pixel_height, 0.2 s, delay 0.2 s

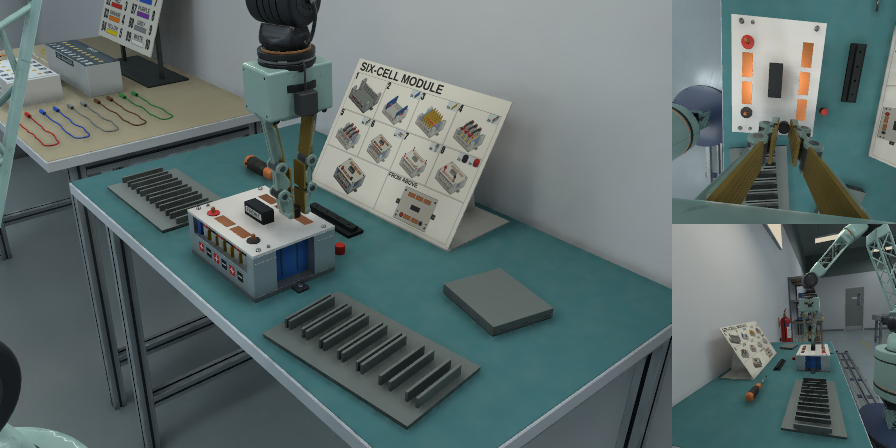R -70 520 1078, 2 100 1, 81 -2 58, 19. Camera 668, 0 46 89, 100 0 0

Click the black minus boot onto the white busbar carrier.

R254214140499500502482
